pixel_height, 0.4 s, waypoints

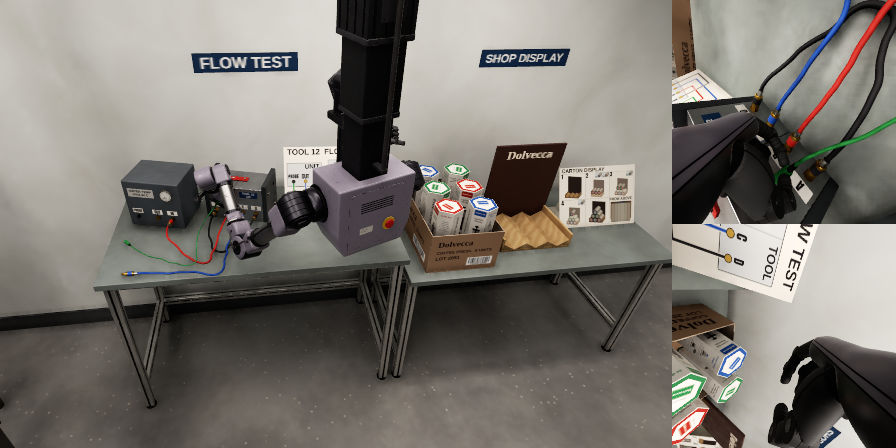R 301 819 1722, 92 35 16, -25 24 94, 13, tips 16 27 109, 23 66 110, 5 43 74, -11 40 66, -27 38 60. L -476 1084 1634, -43 67 61, -87 -50 -7, 2, tips 15 -33 108, 22 -55 110, 5 -45 62, -12 -43 55, -28 -40 51. Base. Camera 1191, 2 59 81, 100 -3 0

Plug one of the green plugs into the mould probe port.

R401142372500500500499t500500500i500500500m500500500r500500500l500500500 L218201112500500500498t501494498i499508495m500500500r500501501l500500500 B500500500
